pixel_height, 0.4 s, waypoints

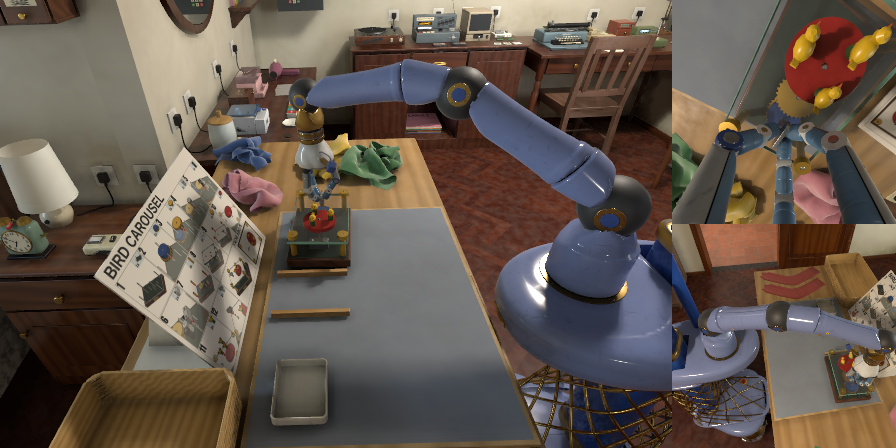R -56 538 877, 7 100 0, -100 7 2, 9, tips 0 -15 147, 10 6 145, -9 6 146. Base. Camera 648, -2 58 81, 100 3 0

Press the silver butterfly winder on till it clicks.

R318193112500500501511t500496500i505503501m494504500 B500500500
